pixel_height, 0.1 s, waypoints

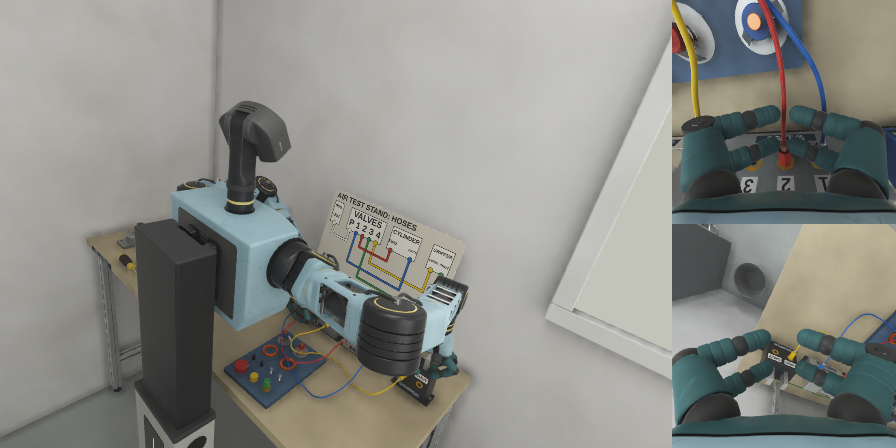R 306 636 681, 0 100 0, -98 0 22, 22, tips 19 -19 109, 19 19 109, -19 19 109, -19 -19 109. L 10 810 1046, 6 100 6, -70 0 72, 7, tips 19 12 109, 19 -11 109, -19 -11 109, -19 11 108. Base. Camera 856, 6 39 92, 99 -15 0

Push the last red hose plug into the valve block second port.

R423372220500500500499t500499500i500501500m500500500r500500500 L301319045500500500517t500508500i500491500m500492500r500508500 B500500500
